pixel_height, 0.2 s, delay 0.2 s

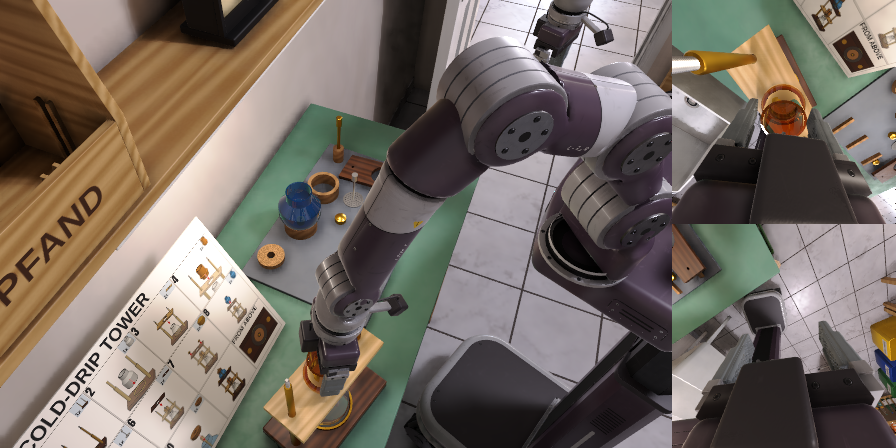R 448 681 937, 0 100 0, 67 0 74, 94. L -6 760 326, -12 99 -2, -18 0 98, 72. Base. Camera 959, 1 79 61, 100 -1 0

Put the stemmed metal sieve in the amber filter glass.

R543073278 L327343239500500500500 B500500500
